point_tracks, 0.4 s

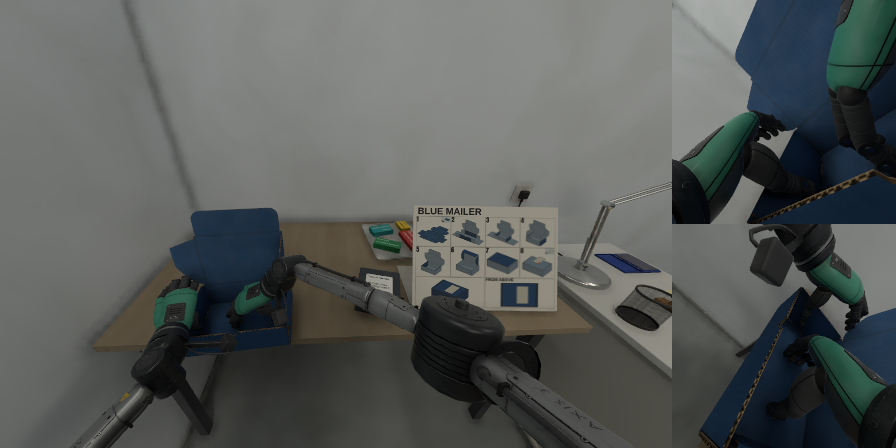R -210 259 591, -4 77 63, -99 5 -12, 76, tips 12 3 124, 20 95 125, 4 91 125, -12 93 122, -28 94 107. L -367 205 573, -39 30 87, 14 95 -27, 91, tips 30 8 123, 21 -98 126, 4 -98 125, -13 -98 122, -28 -98 106. Base. Camera 1289, 1 -87 -50
0: (245.8, 295.4, 0.515)
1: (273.8, 319.4, 0.597)
2: (236.3, 323.1, 0.585)
3: (0.012, 0.003, 0.124)
4: (0.020, 0.095, 0.125)
5: (0.004, 0.091, 0.125)
6: (-0.012, 0.093, 0.122)
7: (-0.028, 0.094, 0.107)
10: (182.1, 303.5, 0.469)
11: (190.6, 326.4, 0.558)
12: (192.2, 281.1, 0.588)
13: (0.030, 0.008, 0.123)
14: (0.021, -0.098, 0.126)
15: (0.004, -0.098, 0.125)
16: (-0.013, -0.098, 0.122)
17: (-0.028, -0.098, 0.106)
base: (0.000, 0.000, 0.000)

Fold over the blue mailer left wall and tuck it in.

0: (250.4, 300.6, 0.527)
1: (276.8, 323.9, 0.608)
2: (240.8, 327.6, 0.596)
3: (0.015, 0.003, 0.125)
4: (0.021, 0.091, 0.125)
10: (177.1, 294.8, 0.472)
11: (185.4, 323.1, 0.553)
12: (190.6, 280.4, 0.593)
13: (-0.002, 0.001, 0.122)
17: (-0.027, -0.099, 0.105)
